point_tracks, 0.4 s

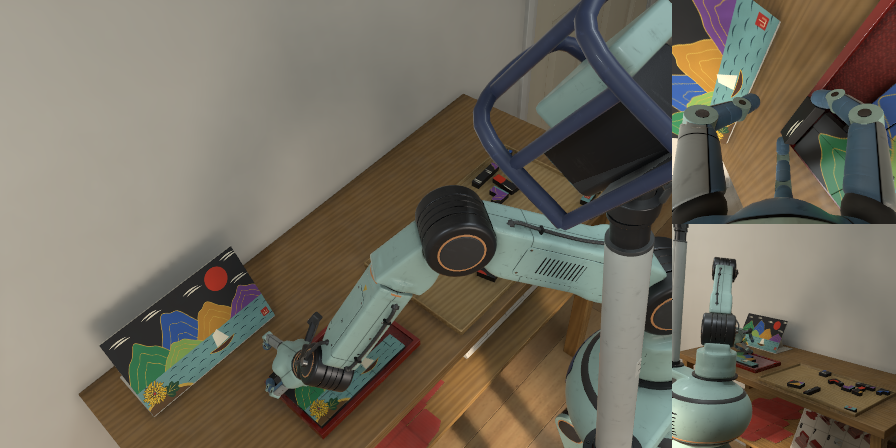R -115 280 1374, -40 14 91, 58 80 13, 69, tips 0 -39 146, 39 20 147, -39 21 147. Base. Camera 1221, -13 -68 -73
0: (299.3, 362.9, 1.265)
1: (265.6, 343.3, 1.368)
2: (291.3, 377.1, 1.380)
3: (0.000, -0.039, 0.146)
4: (0.039, 0.020, 0.147)
5: (-0.039, 0.021, 0.147)
base: (0.000, 0.000, 0.000)

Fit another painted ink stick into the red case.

0: (300.6, 365.5, 1.266)
1: (268.0, 346.8, 1.368)
2: (289.1, 375.0, 1.380)
4: (0.032, 0.019, 0.146)
5: (-0.033, 0.019, 0.146)
